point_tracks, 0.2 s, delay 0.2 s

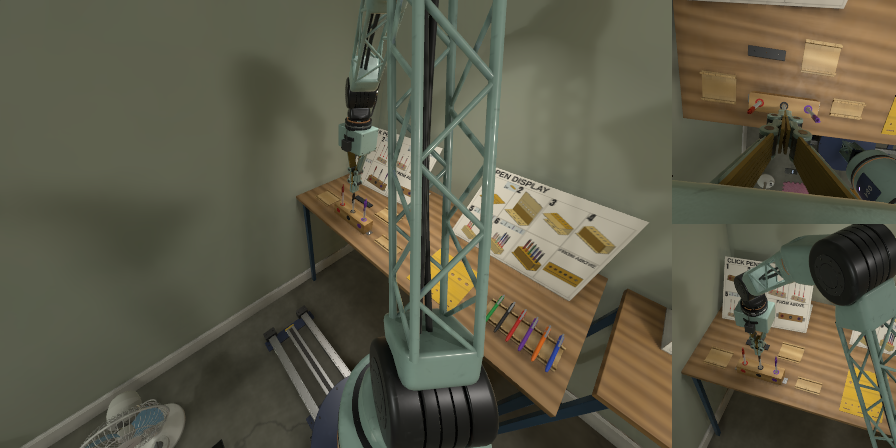R 75 -152 916, 0 74 67, 63 52 -58, 0. Camera 684, 0 -74 -67
0: (355.1, 158.2, 0.835)
1: (351.8, 184.7, 0.921)
2: (355.1, 186.7, 0.910)

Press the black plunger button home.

0: (355.1, 159.7, 0.839)
1: (351.7, 185.9, 0.925)
2: (355.0, 187.9, 0.914)
